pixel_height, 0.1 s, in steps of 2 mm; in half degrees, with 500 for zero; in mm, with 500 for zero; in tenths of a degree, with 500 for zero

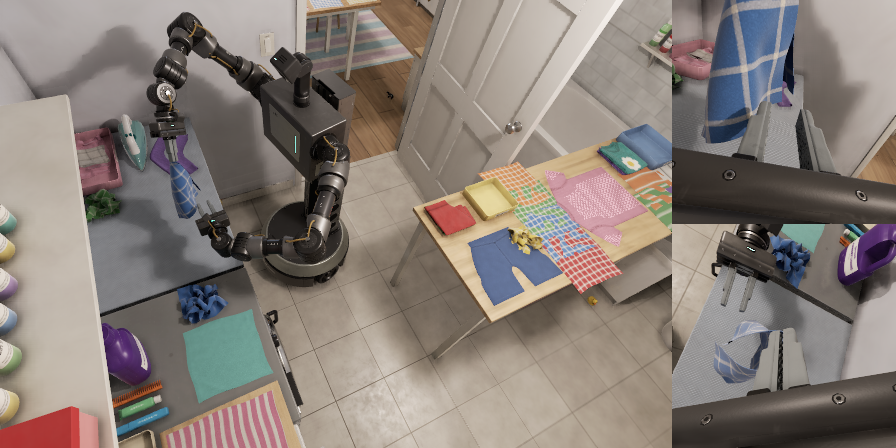R -467 1004 918, 13 77 -63, -46 -51 -72, 2. L -391 1204 869, -51 8 86, 86 0 51, 26. Base. Camera 2238, 8 83 56, 100 -9 0

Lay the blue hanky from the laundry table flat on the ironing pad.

R172157617500500500501 L201201516501504501494 B500500500
